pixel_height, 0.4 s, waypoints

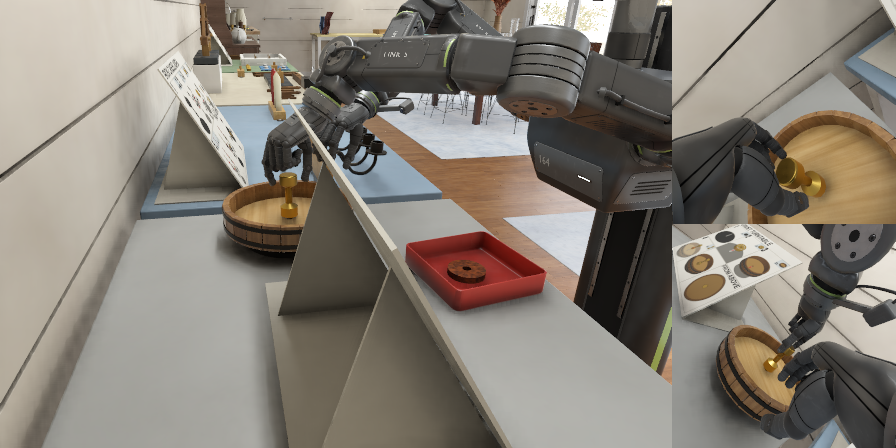R 7 258 869, -21 94 -27, -58 -34 -74, 40, tips 13 13 105, 18 65 105, 4 65 105, -10 65 102, -23 68 92. L -76 254 761, -1 100 1, 90 0 43, 29, tips 12 -11 105, 12 -67 105, 6 -36 62, -8 -34 55, -18 -33 50. Base. Camera 366, 0 41 91, 100 -1 0

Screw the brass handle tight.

R337160108500500500501t500500500i500500499m500500500r500500500l500500500 L287176112500497500498t500498500i500502500m500500500r500499500l500500499 B500500500
